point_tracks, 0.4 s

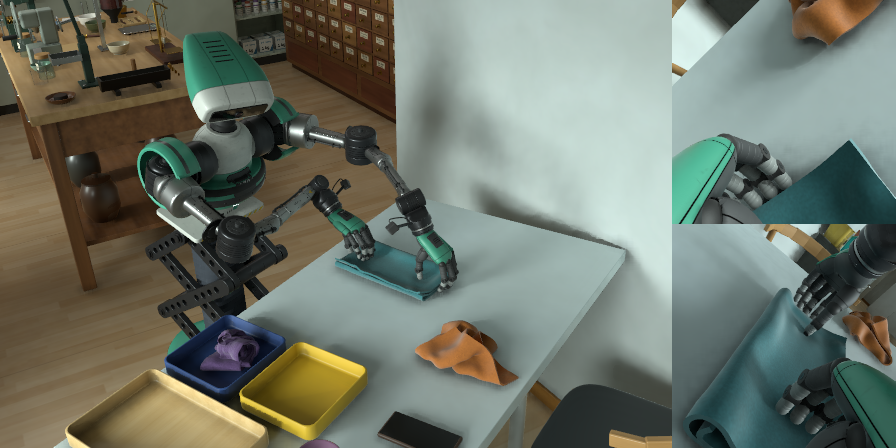R 69 80 2078, 20 91 35, 73 10 -67, 54, tips 15 12 124, 21 81 126, 4 82 126, -13 80 122, -27 82 110. L 252 151 1927, -5 83 56, -76 -40 52, 54, tips 15 -12 124, 21 -81 125, 4 -82 125, -13 -81 122, -28 -82 110. Base. Camera 1075, -6 -88 -47
0: (351.2, 212.3, 2.035)
1: (349.6, 249.4, 2.103)
2: (369.3, 252.7, 2.053)
3: (0.015, 0.012, 0.124)
4: (0.021, 0.081, 0.126)
5: (0.004, 0.082, 0.126)
6: (-0.013, 0.080, 0.122)
7: (-0.027, 0.082, 0.110)
10: (436.1, 243.1, 1.861)
11: (418.7, 273.9, 1.947)
12: (441.8, 286.2, 1.908)
13: (0.015, -0.012, 0.124)
14: (0.021, -0.081, 0.125)
15: (0.004, -0.082, 0.125)
16: (-0.013, -0.081, 0.122)
17: (-0.028, -0.082, 0.110)
base: (0.000, 0.000, 0.000)

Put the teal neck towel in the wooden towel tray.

0: (351.7, 213.6, 2.035)
1: (356.0, 251.8, 2.088)
2: (366.0, 253.1, 2.061)
3: (0.016, 0.038, 0.120)
4: (0.021, 0.066, 0.124)
5: (0.004, 0.072, 0.124)
6: (-0.013, 0.073, 0.122)
7: (-0.027, 0.074, 0.109)
10: (435.7, 244.3, 1.863)
11: (422.4, 276.9, 1.942)
12: (434.4, 283.8, 1.923)
13: (0.017, -0.038, 0.120)
14: (0.020, -0.066, 0.123)
15: (0.004, -0.073, 0.124)
16: (-0.013, -0.073, 0.122)
17: (-0.027, -0.075, 0.110)
